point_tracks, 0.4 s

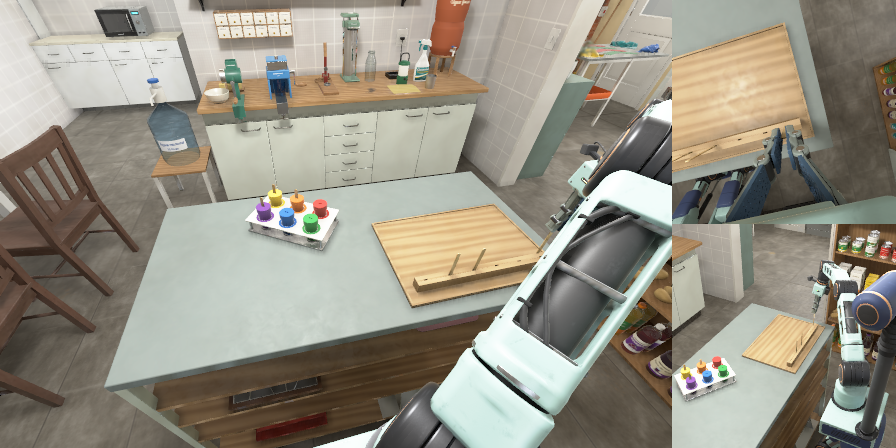R 560 -1 725, -4 63 78, 97 -15 17, 9. Base. Camera 643, 0 -74 -67
0: (591.7, 188.2, 0.632)
1: (552.0, 223.3, 0.723)
2: (561.7, 221.6, 0.728)
base: (0.000, 0.000, 0.000)

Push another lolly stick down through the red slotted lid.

0: (549.8, 174.9, 0.636)
1: (517.7, 211.2, 0.729)
2: (524.9, 210.4, 0.731)
